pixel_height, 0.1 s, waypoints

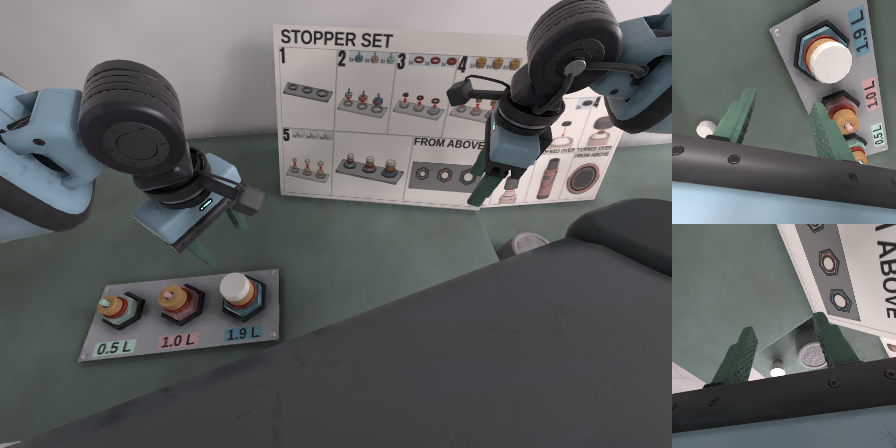R 237 340 300, 0 100 0, 33 0 95, 60. L -168 351 197, 0 100 0, -54 0 -84, 57. Base. Camera 458, 0 84 54, 100 0 0

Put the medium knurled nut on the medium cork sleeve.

R477182119500500501500 L223236108500474500500 B500500500
